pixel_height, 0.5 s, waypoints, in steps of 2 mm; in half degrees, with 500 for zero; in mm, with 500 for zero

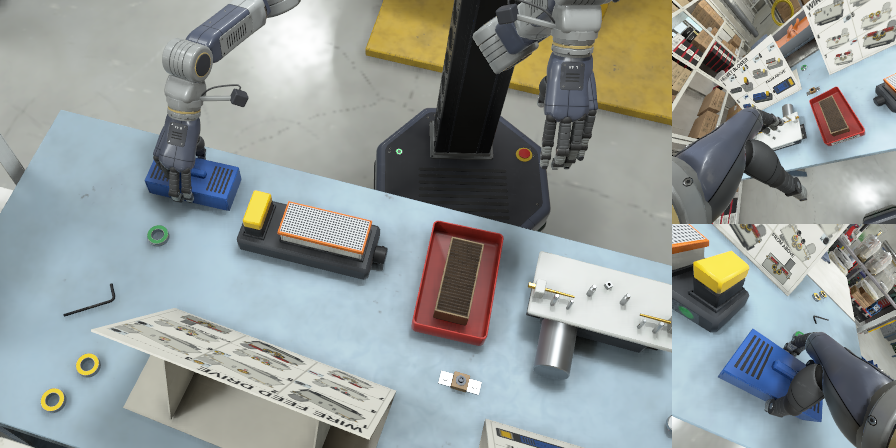R -287 1270 793, 0 100 0, -27 0 -96, 73, tips 15 1 124, 23 90 126, 6 90 125, -10 40 66, -22 39 60. L 322 1024 722, 0 100 0, 4 0 100, 96, tips 15 12 123, 21 -106 124, 4 -106 125, -13 -107 122, -28 -104 102. Camera 2165, -1 88 48, 100 1 0

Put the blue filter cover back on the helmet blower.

R192177447500500500480t502547491i499477498m499476496r500500495l502500495 L545130570
